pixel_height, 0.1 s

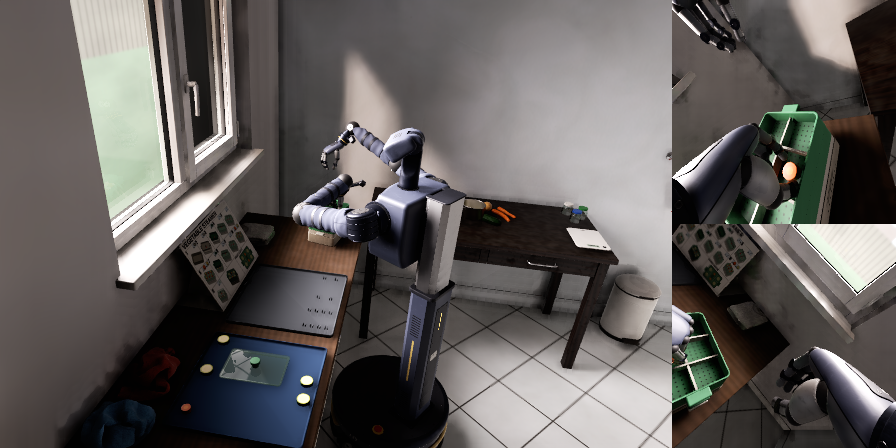R 15 830 2261, 0 100 0, -99 0 -16, 14, tips 15 32 125, 21 61 125, 4 61 126, -12 62 122, -28 63 109. L 51 978 2055, 0 100 0, 41 0 -91, 19, tips 15 -23 124, 15 -69 125, 6 -45 64, -10 -42 57, -22 -41 52. Base. Camera 1119, 2 45 89, 100 -5 0

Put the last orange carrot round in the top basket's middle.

R330166290500500500499t500500500m500500500r500500500l500500500 L334206168500498500501t500501500i500500500m500501503r500500502l501500502 B500500500
